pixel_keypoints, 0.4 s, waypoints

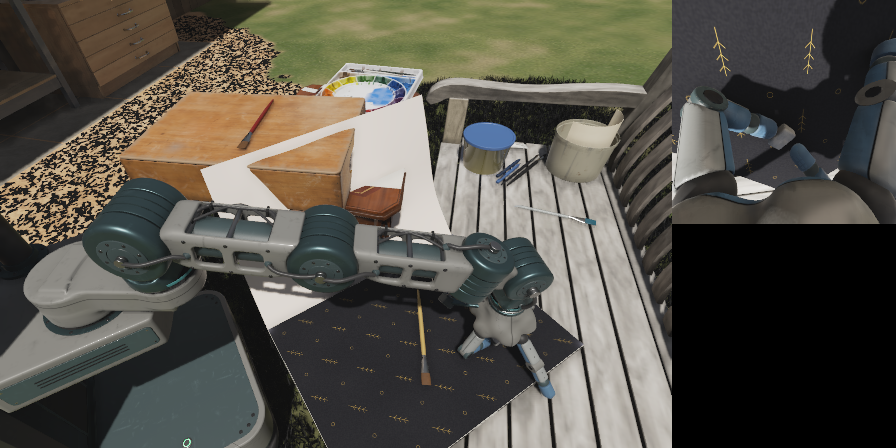R 314 230 746, 17 63 76, 85 -49 21, 28, tips 0 -24 128, 124 0 138, 0 23 127, -124 0 138. Camera 705, -6 -72 -69

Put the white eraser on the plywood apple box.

R664630501645681500665659502t500501500i500500500m500501500r501500501
